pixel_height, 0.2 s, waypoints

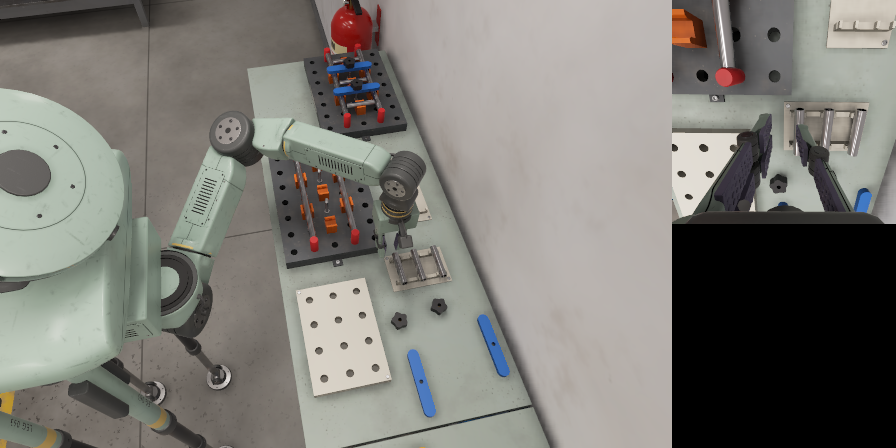R 119 913 541, -1 100 0, 98 1 20, 28. Base. Camera 1006, 0 84 55, 100 0 0

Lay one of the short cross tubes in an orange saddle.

R398254076500500499500 B500500500
